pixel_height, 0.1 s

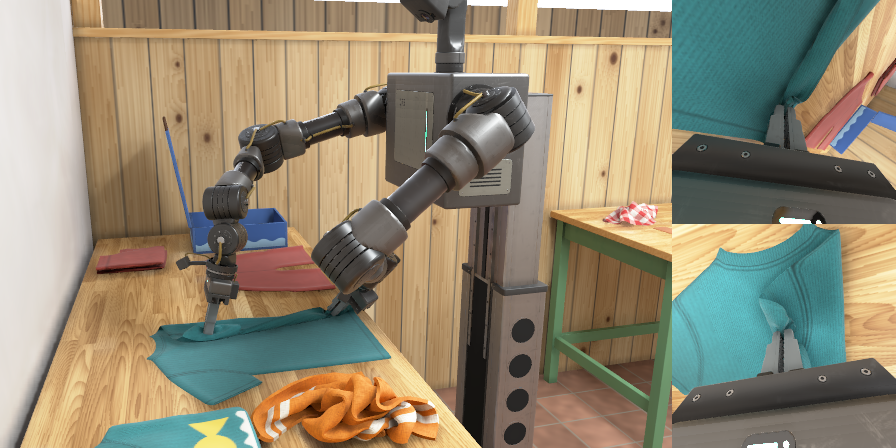R -284 558 1296, -22 97 -13, -26 7 96, 4. L -1 564 1427, -47 74 47, -59 -67 46, 3. Base. Camera 590, 0 24 97, 100 0 0

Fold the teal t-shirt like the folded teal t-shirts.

R207327032500500500498 L334308026500500500499 B500500500
